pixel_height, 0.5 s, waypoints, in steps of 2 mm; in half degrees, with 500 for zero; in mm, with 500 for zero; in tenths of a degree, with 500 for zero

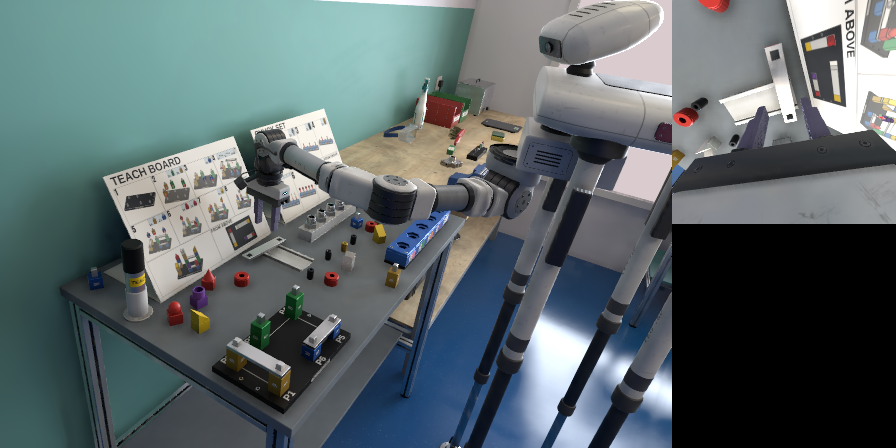R -116 605 1114, 0 100 0, -82 0 57, 46. Base. Camera 1579, 6 47 88, 99 -12 0

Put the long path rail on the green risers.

R264244451500500500500 B500500500
